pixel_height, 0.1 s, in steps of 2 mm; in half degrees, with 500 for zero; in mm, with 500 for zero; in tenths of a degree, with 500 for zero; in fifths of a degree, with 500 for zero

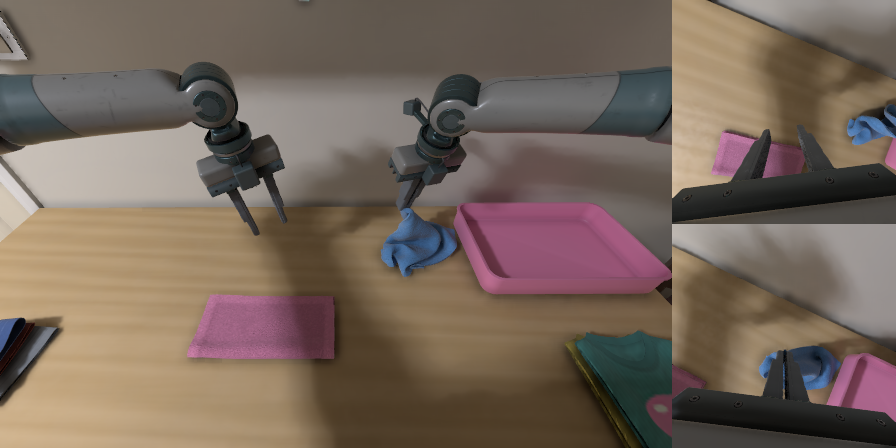R 154 415 527, -10 95 29, 95 1 31, 4. L -136 397 444, 15 98 10, 89 -17 42, 49. Base. Head 0 42. Camera 1314, 0 67 74, 100 0 0

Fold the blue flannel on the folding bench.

R403202450500500500496 L276219459514518493500 B500500500
